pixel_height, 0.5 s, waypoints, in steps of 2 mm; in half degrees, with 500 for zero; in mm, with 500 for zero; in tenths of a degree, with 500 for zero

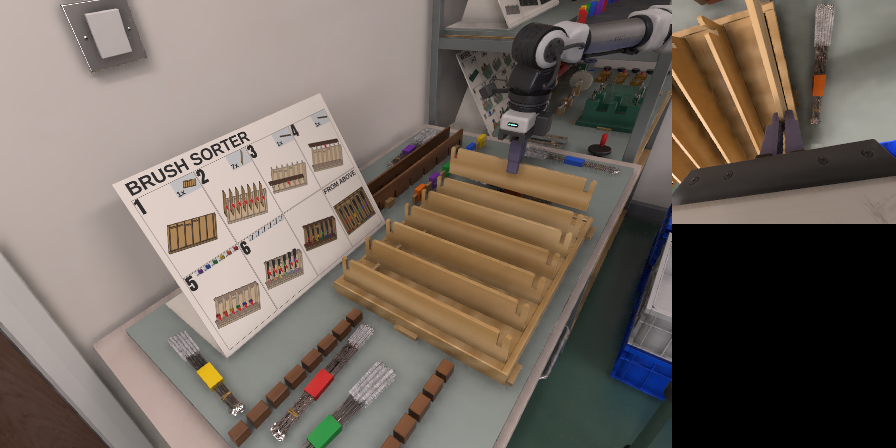R 319 391 700, -1 100 1, 66 0 75, 5. Base. Camera 1308, -6 58 81, 99 10 0

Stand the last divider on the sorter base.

R512172450500499500495 B500500500
